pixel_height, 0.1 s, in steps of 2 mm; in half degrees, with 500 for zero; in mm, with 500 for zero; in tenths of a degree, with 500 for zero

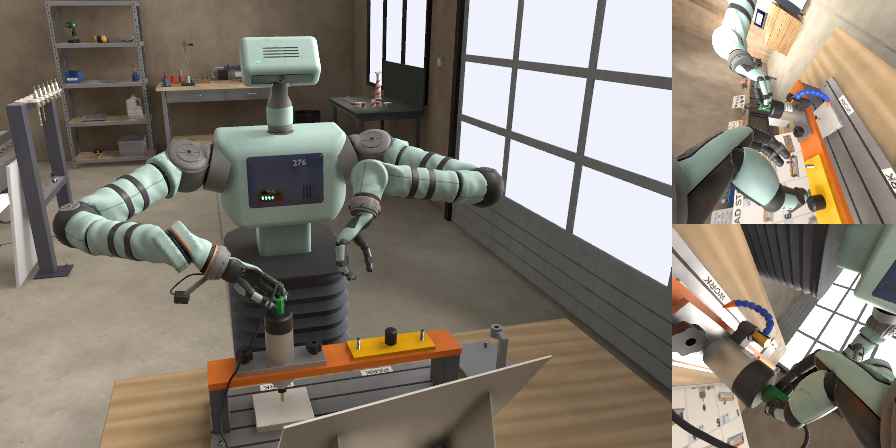R -115 482 909, 74 45 -50, 46 21 86, 14, tips 13 25 104, 16 52 105, 4 51 104. L 43 476 1033, 29 91 -31, 73 0 68, 40, tips 13 -13 104, 18 -66 105, 3 -66 105. Base. Camera 1561, 0 34 94, 100 1 0

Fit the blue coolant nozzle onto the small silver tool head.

R275303539504500498486t503530487i501478490m500493497 L359270543500500500499t500500500m500500500 B500500500
